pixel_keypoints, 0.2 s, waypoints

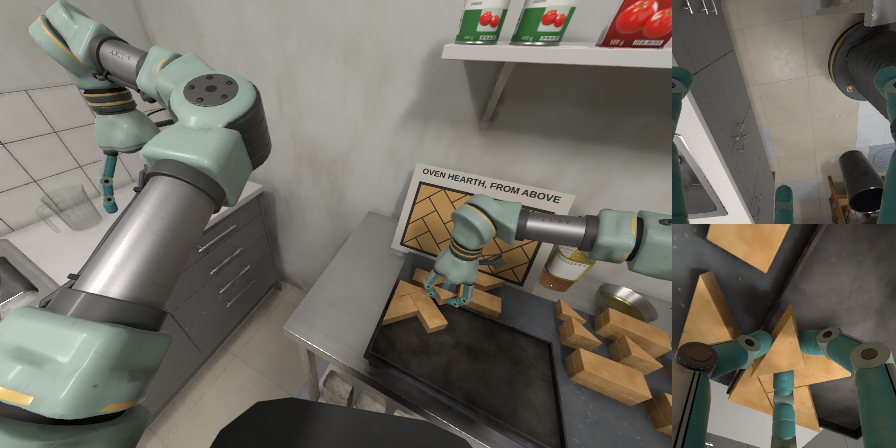R 270 175 603, 0 78 63, -49 55 -68, 24, tips 0 -19 147, 18 10 146, -18 10 146. L -364 -73 493, 0 78 63, 99 9 -11, 142, tips 0 82 147, 71 -41 147, -71 -41 147. Base. Camera 632, 0 -78 -63

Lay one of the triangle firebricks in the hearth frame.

R621554501607595493605609509t500509496i491493496m507494496 L291356500 B500500500
